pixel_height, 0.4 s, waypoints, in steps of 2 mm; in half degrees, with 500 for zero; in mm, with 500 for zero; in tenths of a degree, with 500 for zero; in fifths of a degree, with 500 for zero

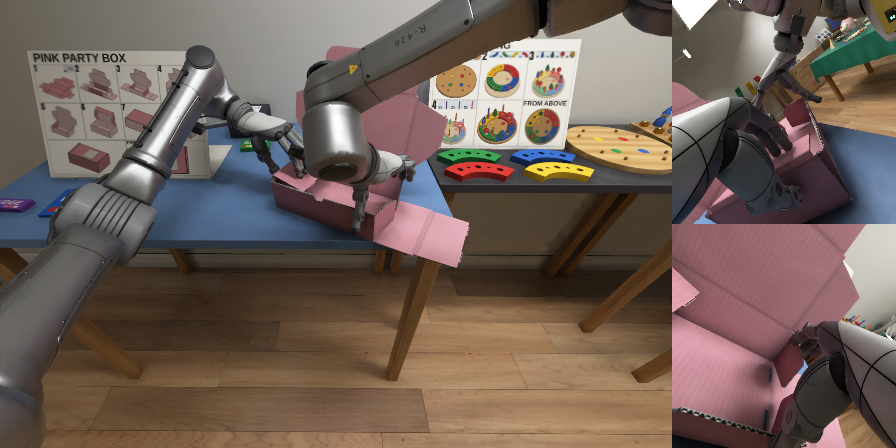R 80 342 455, 13 98 15, 63 -20 75, 104, tips 7 -29 124, 25 131 122, 6 133 122, -11 133 118. L -102 335 548, 39 90 -19, -83 43 36, 45, tips 14 -21 134, 26 -81 135, 6 -83 135, -11 -82 131. Base. Head 0 41. Camera 1208, 0 66 75, 100 0 0

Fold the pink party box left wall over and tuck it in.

R375201432500500500500t500503501i500496503m500495503r500496503 L289172436500500500499t499500500i500502500m500501500r500500500 B500500500
